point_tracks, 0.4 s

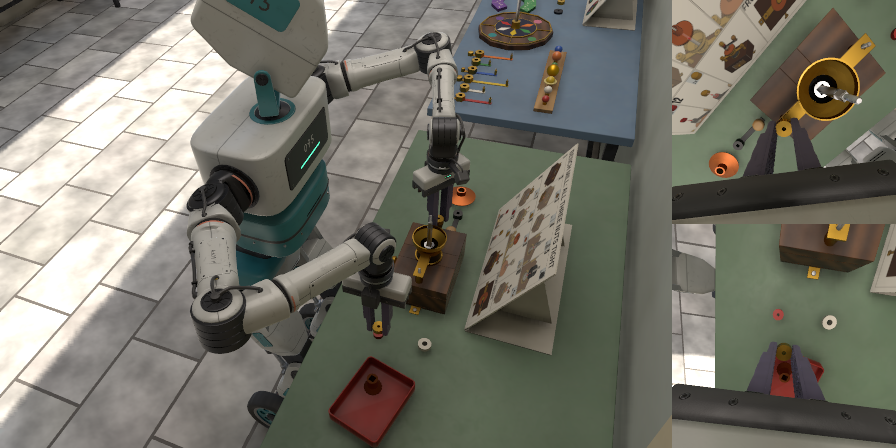R 91 217 1167, 8 71 70, 92 22 -32, 23. L 252 -14 1346, 9 70 70, -87 40 -30, 23. Base. Camera 1093, -8 -70 -71
0: (376.0, 290.1, 1.083)
1: (368.1, 322.1, 1.174)
2: (387.2, 327.7, 1.160)
10: (439.9, 180.2, 1.261)
11: (430.5, 220.8, 1.339)
12: (444.7, 213.8, 1.352)
base: (0.000, 0.000, 0.000)

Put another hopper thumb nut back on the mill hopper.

0: (376.1, 290.0, 1.083)
1: (370.6, 322.7, 1.172)
2: (385.0, 326.9, 1.162)
10: (440.0, 181.0, 1.263)
11: (428.3, 222.9, 1.338)
12: (446.8, 212.9, 1.357)
